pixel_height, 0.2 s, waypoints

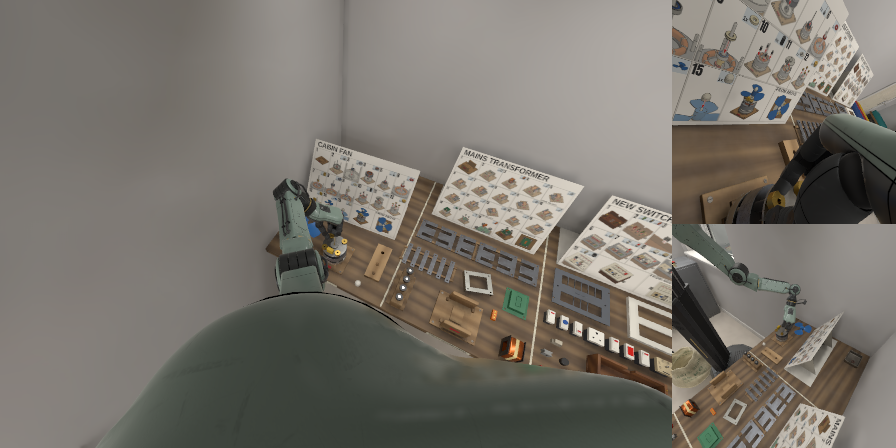R -15 895 530, 9 96 -26, 98 -3 19, 6, tips 19 38 148, 22 71 150, 8 54 75, -13 52 68. Base. Head -17 57. Camera 1001, 0 84 54, 100 0 0

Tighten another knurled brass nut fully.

R331233104500498500498t496500500i499500500m500500500r500500500 B500500500
